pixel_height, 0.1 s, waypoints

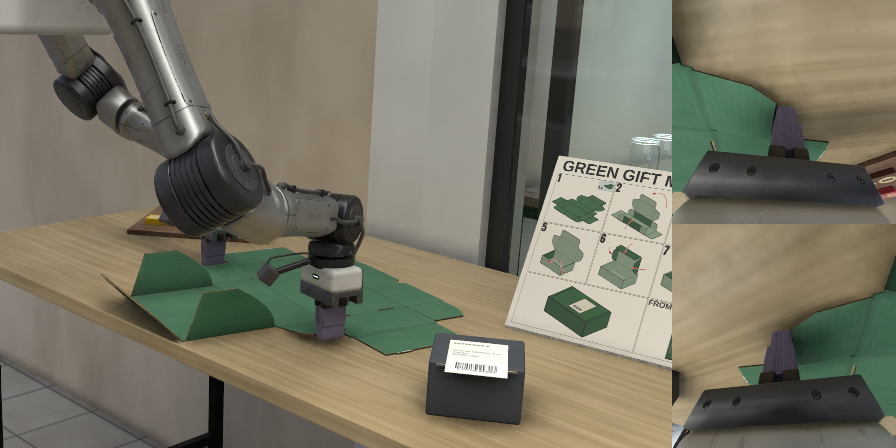R 14 512 1427, 3 100 -4, -53 5 85, 0. L -206 511 1786, -3 100 4, -53 -5 85, 0. Base. Camera 532, 1 24 97, 100 -4 0

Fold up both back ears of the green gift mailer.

R328331016504500502501 L213262015496500498501 B500500500
